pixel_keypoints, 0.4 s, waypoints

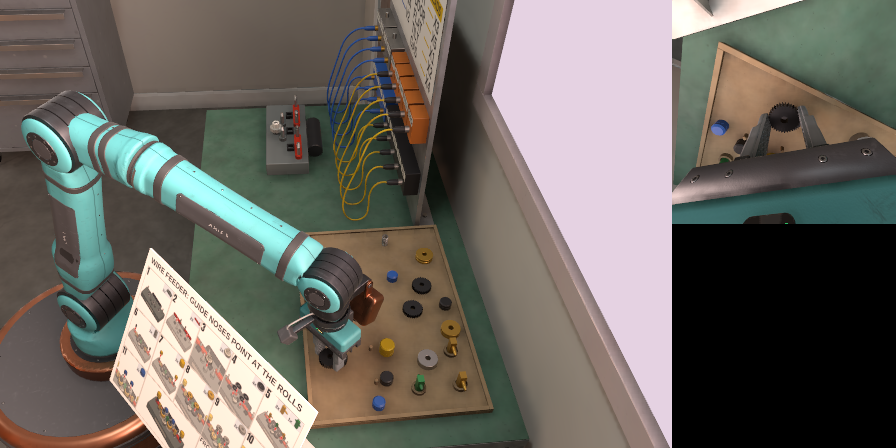R -13 248 1104, -2 71 71, -70 -51 49, 39. Base. Camera 1018, 2 -70 -71

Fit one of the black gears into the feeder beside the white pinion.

R478529585489595586468582572 B500500500
